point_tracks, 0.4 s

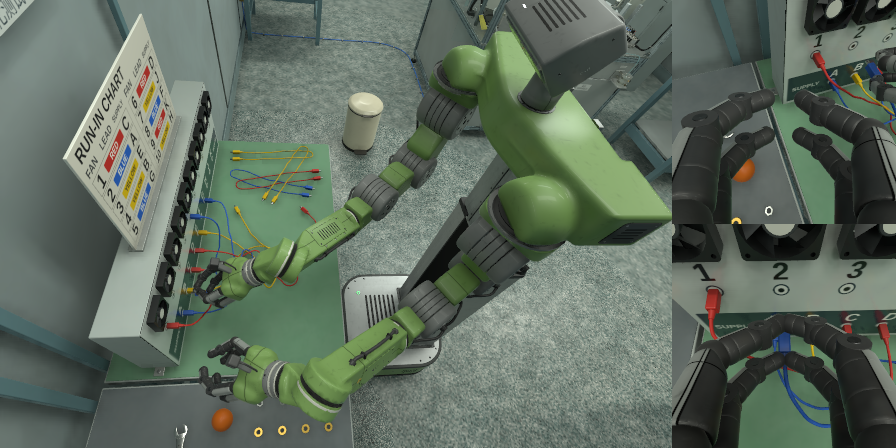R -312 157 794, -85 33 42, -6 -84 54, 0, tips 18 -4 145, 18 5 145, -18 7 146, -18 -7 145. L -236 279 658, -85 8 51, 27 -78 56, 15, tips 18 16 146, 18 -16 147, -18 -16 147, -18 16 146. Base. Camera 941, 11 -56 -82
0: (240.2, 275.8, 0.743)
1: (202.9, 292.9, 0.789)
2: (204.2, 284.9, 0.799)
3: (0.018, -0.004, 0.145)
4: (0.018, 0.005, 0.145)
5: (-0.018, 0.007, 0.146)
6: (-0.018, -0.007, 0.145)
10: (260.0, 374.5, 0.596)
11: (219.1, 355.9, 0.668)
12: (210.8, 374.1, 0.648)
13: (0.018, 0.016, 0.146)
14: (0.018, -0.016, 0.147)
15: (-0.018, -0.016, 0.147)
16: (-0.018, 0.016, 0.146)
base: (0.000, 0.000, 0.000)

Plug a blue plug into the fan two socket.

0: (240.2, 276.6, 0.744)
1: (201.7, 292.6, 0.787)
2: (203.3, 284.7, 0.799)
3: (0.018, 0.026, 0.123)
4: (0.018, -0.037, 0.110)
5: (-0.018, -0.035, 0.111)
6: (-0.018, 0.035, 0.112)
10: (260.0, 374.4, 0.596)
11: (219.2, 355.8, 0.668)
12: (210.8, 374.1, 0.648)
13: (0.018, 0.016, 0.147)
